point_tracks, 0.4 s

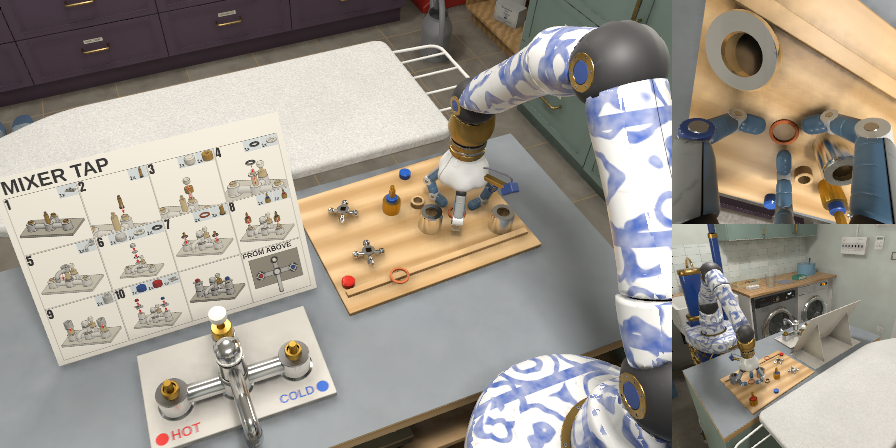R 223 -21 1161, 2 68 73, -94 26 -21, 44, tips 0 -30 132, 26 15 133, -26 15 133. Base. Camera 853, -3 -68 -73
0: (463.7, 162.9, 1.073)
1: (471.0, 207.4, 1.167)
2: (439.9, 216.2, 1.154)
3: (0.000, -0.030, 0.132)
4: (0.026, 0.015, 0.133)
5: (-0.026, 0.015, 0.133)
base: (0.000, 0.000, 0.000)

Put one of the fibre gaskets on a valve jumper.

0: (463.6, 164.1, 1.075)
1: (469.0, 208.8, 1.168)
2: (441.7, 216.6, 1.157)
3: (0.000, -0.027, 0.132)
4: (0.021, 0.013, 0.133)
5: (-0.022, 0.013, 0.133)
